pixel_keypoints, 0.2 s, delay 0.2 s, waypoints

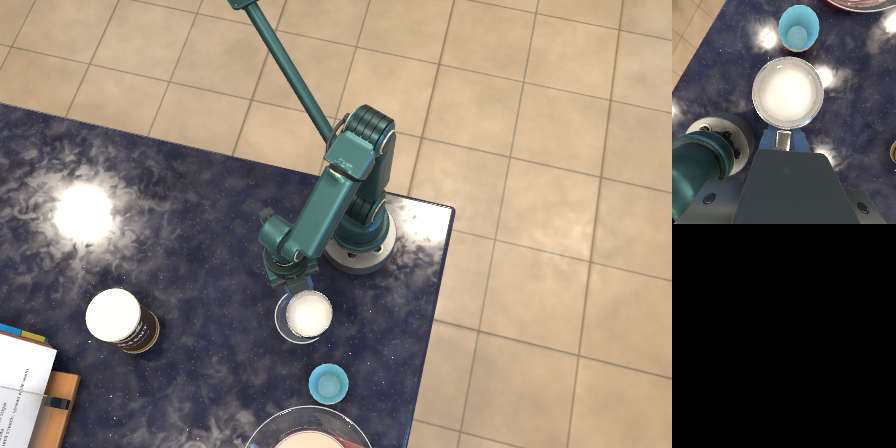R -61 120 1149, 10 44 89, -93 35 -7, 17. Camera 1237, -1 -35 -94

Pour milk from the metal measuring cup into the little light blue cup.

R487630482507657483496665485
